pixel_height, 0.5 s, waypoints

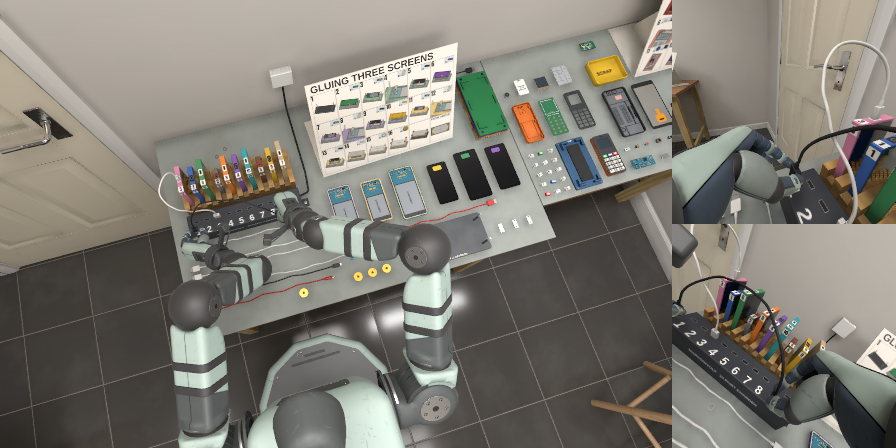R -124 1099 325, -25 96 -8, -28 0 96, 1, tips 13 29 104, 13 48 105, 6 38 53, -8 36 47. L -346 1140 289, -22 62 75, 96 0 28, 5, tips 13 -26 104, 13 -50 105, 5 -38 53, -8 -36 47. Base. Camera 1253, 2 96 26, 100 -2 0

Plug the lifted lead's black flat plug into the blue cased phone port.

R277215157500500500499t501507498i501492497m500500500r500500500 L193232115500500500495t501490497i501509497m500500500r500501501 B501501500
